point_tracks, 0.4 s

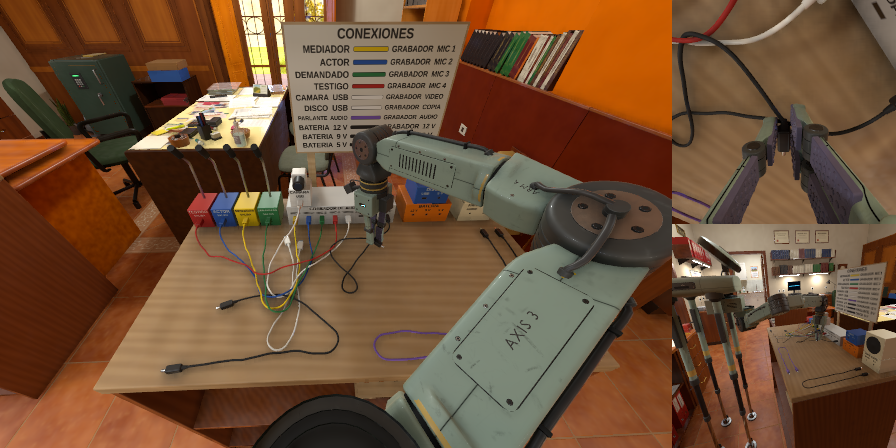R 99 33 647, 8 80 59, 68 -48 56, 12. Base. Head 0 41. Camera 505, 0 -75 -66
0: (372.4, 196.5, 0.576)
1: (368.3, 238.3, 0.638)
2: (375.4, 232.2, 0.656)
base: (0.000, 0.000, 0.000)
head: (0.001, 0.719)

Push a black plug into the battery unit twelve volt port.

0: (379.8, 188.4, 0.559)
1: (377.2, 231.6, 0.623)
2: (381.5, 225.3, 0.641)
